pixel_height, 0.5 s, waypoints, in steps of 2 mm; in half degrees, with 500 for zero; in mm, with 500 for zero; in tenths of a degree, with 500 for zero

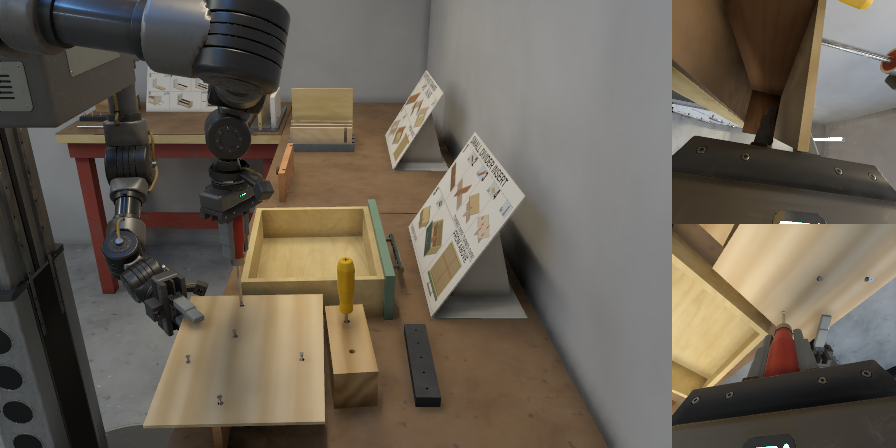R -177 459 885, -1 100 0, -49 -1 -87, 27. L -246 581 826, 67 0 -74, 0 -100 0, 22. Base. Camera 1469, 0 42 91, 100 0 0

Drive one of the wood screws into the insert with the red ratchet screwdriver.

R235251502500357500473 L197324444499499500500 B500500500
